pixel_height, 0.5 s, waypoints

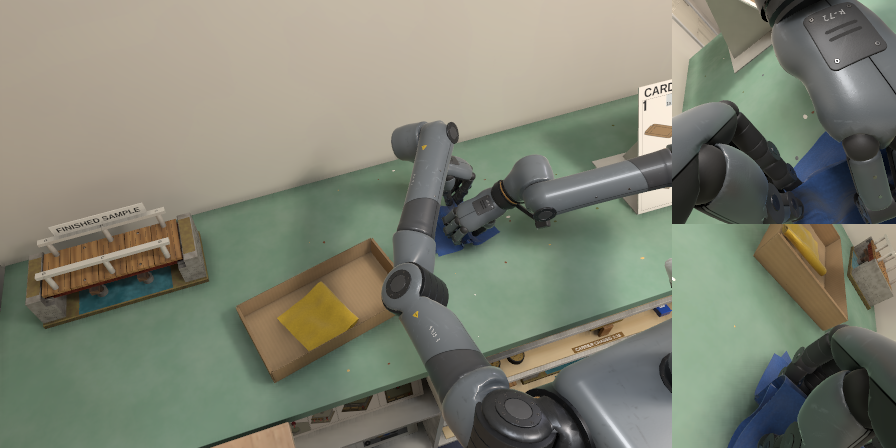R 235 996 767, -8 96 26, -96 0 -28, 31, tips 17 23 123, 26 70 125, 6 71 125, -15 70 121. L 214 958 844, 2 100 -4, -96 0 -28, 0, tips 16 -35 125, 24 -50 125, 6 -52 126, -13 -48 121. Camera 1027, -5 77 63, 100 7 0

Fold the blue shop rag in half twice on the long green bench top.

R464233025483500495499t500501500i500500500m500500499r500500500 L451199054501500500500t503479493i499511496m500508496r500500500
